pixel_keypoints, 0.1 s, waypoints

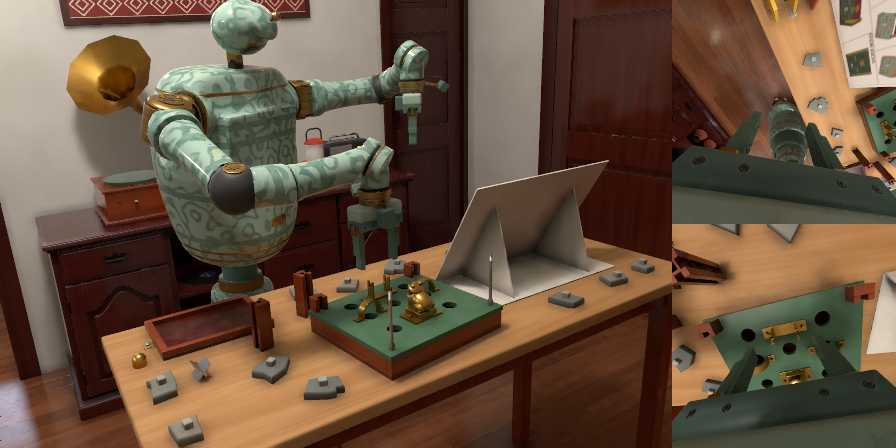R 87 72 1200, 7 96 28, 81 -22 55, 78. L 211 -235 1554, 6 96 29, -14 29 -95, 62. Base. Camera 555, -6 -96 -29

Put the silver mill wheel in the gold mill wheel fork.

R537469500522559500557541500 L575304500575374500576367500 B497525467
